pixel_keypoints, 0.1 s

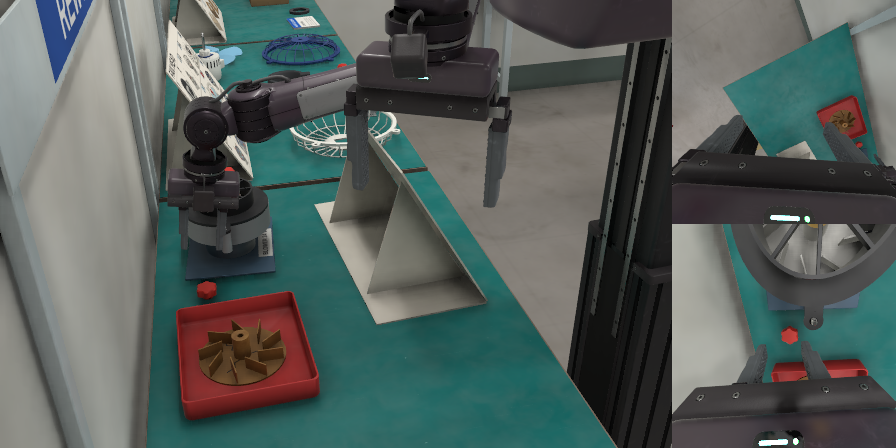R -222 28 1224, -11 88 46, 98 3 18, 46. L 80 -38 666, 4 86 50, -94 -14 32, 110. Base. Camera 1514, -4 -86 -50

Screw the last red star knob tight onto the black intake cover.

R361466506349563511388559507 L590244500 B500500500
